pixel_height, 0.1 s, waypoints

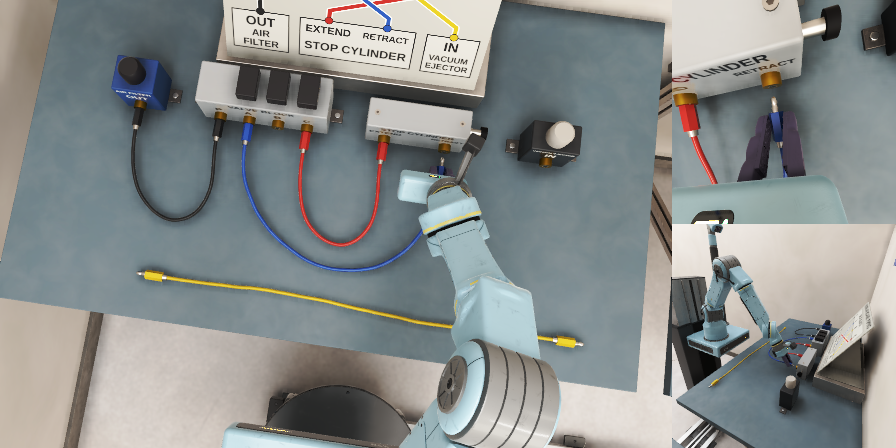R 181 1060 236, 8 81 57, 99 1 -15, 14. Camera 1105, 0 99 14, 100 0 0

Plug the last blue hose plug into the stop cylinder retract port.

R444173044500500500486
